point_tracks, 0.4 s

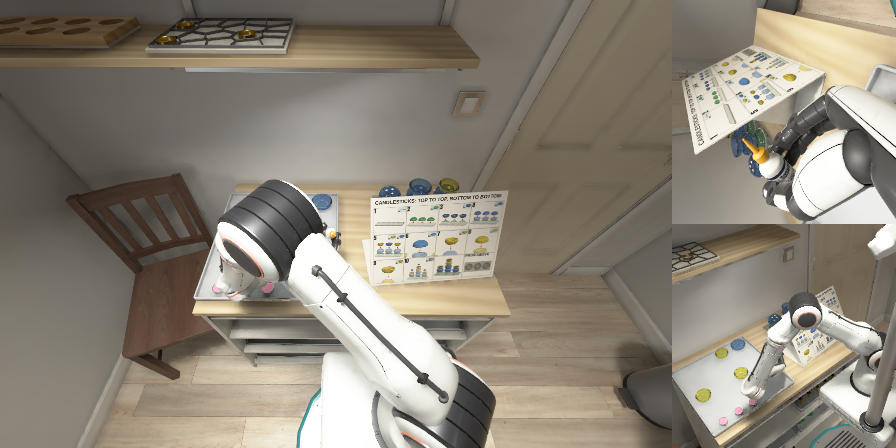R -21 32 823, 49 -76 44, 69 64 34, 28, tips 22 38 177, 35 85 179, 9 89 178, -15 60 84, -31 58 77. Base. Head 0 50. Camera 828, 0 -64 -77
0: (307.3, 266.1, 0.770)
1: (322.7, 228.7, 0.815)
2: (333.5, 238.5, 0.831)
3: (0.022, 0.038, 0.177)
4: (0.035, 0.085, 0.179)
5: (0.009, 0.089, 0.178)
6: (-0.015, 0.060, 0.084)
7: (-0.031, 0.058, 0.077)
base: (0.000, 0.000, 0.000)
head: (-0.001, 0.881)

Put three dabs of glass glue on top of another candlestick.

0: (304.8, 281.4, 0.745)
1: (317.8, 244.6, 0.811)
2: (326.6, 250.5, 0.816)
3: (0.022, 0.046, 0.176)
4: (0.034, 0.080, 0.178)
5: (0.009, 0.087, 0.177)
7: (-0.030, 0.058, 0.077)
